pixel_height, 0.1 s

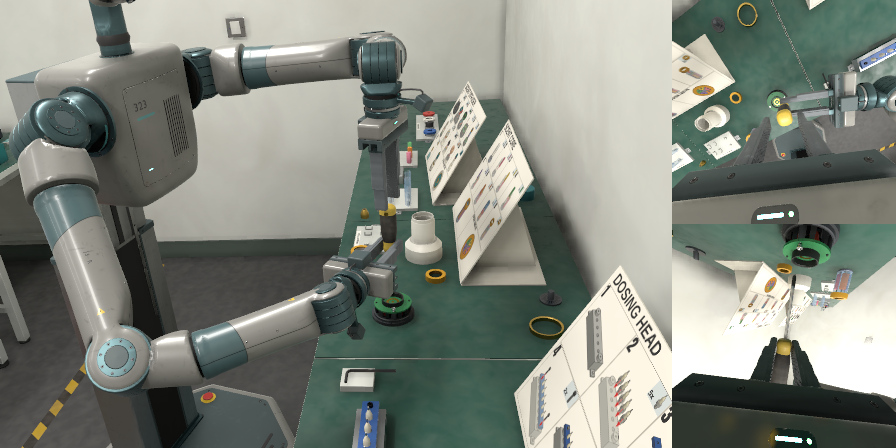R 57 588 1095, 45 6 89, -90 0 45, 26. L 59 484 1098, 0 100 0, -45 1 -89, 50. Base. Camera 780, -4 44 90, 100 9 0

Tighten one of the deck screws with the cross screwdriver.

R389245192500500500490 L387214258499499500500 B500500500
